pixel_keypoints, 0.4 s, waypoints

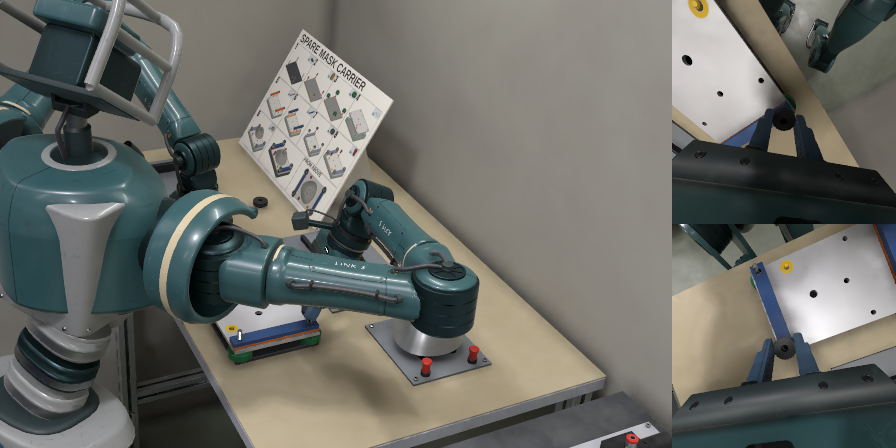R -44 135 1604, -47 81 35, -29 -51 81, 28. L -241 66 1711, -6 86 50, -92 -24 30, 29. Base. Camera 1002, 6 -86 -50

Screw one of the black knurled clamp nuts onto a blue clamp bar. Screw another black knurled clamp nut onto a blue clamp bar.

R507543504473635511471625497 L362471503357558500368563505
